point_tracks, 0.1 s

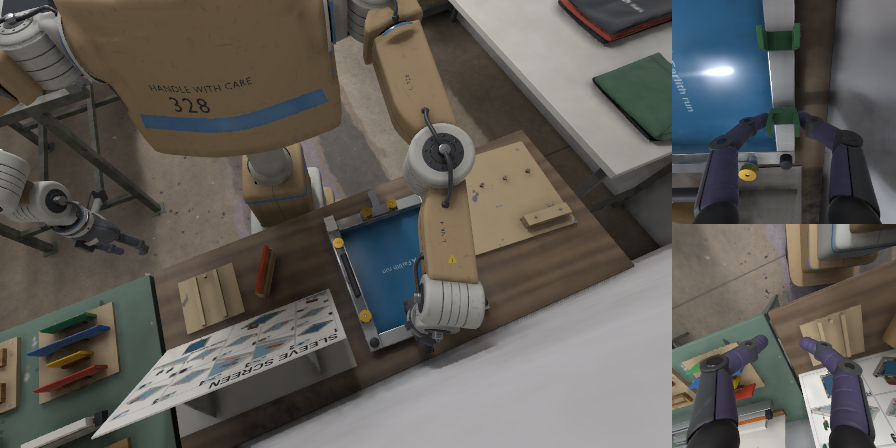R -468 61 749, 7 41 91, 100 0 -8, 37, tips 0 -27 146, 0 26 146. L 176 230 736, 7 41 91, 32 86 -40, 27, tips 0 21 146, 0 -22 146. Base. Camera 836, -7 -41 -91
0: (89.1, 229.0, 0.640)
1: (116.7, 249.8, 0.752)
2: (140.5, 250.0, 0.747)
3: (0.000, -0.027, 0.146)
4: (0.000, 0.026, 0.146)
10: (423.4, 318.7, 0.626)
11: (418.3, 336.8, 0.726)
12: (409.5, 316.1, 0.745)
13: (0.000, 0.021, 0.146)
14: (0.000, -0.022, 0.146)
base: (0.000, 0.000, 0.000)

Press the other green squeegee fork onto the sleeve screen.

0: (89.0, 229.0, 0.641)
1: (116.6, 249.8, 0.752)
2: (140.3, 250.1, 0.747)
4: (0.000, 0.027, 0.147)
10: (423.3, 319.3, 0.631)
11: (416.8, 333.9, 0.734)
12: (410.7, 319.7, 0.747)
13: (0.000, 0.004, 0.140)
14: (0.000, 0.004, 0.136)
